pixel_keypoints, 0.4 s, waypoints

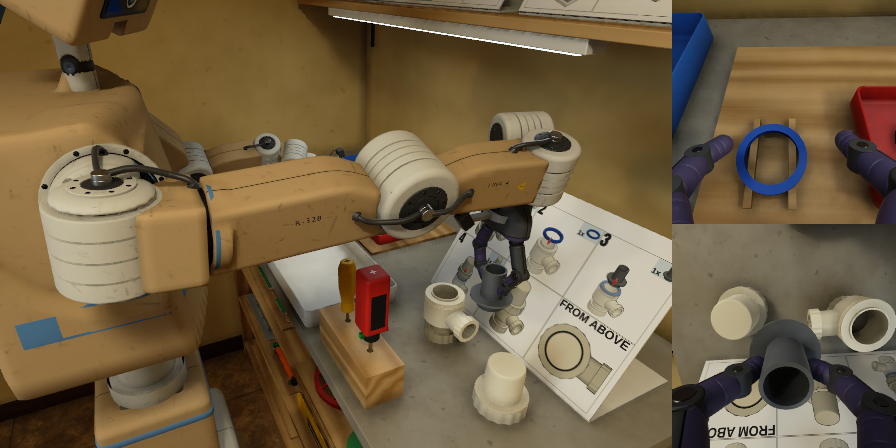R 251 90 747, 1 88 47, -33 -44 84, 28, tips 0 -21 145, 0 23 146. L 55 -86 1371, 70 39 60, 45 41 -79, 81, tips 0 49 146, 0 -49 147. Base. Camera 624, -1 -88 -47

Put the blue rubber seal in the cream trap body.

R668482500663592508650575492t500528487i500459477 L486431513524466513507447512t500500500i500500500 B500500500
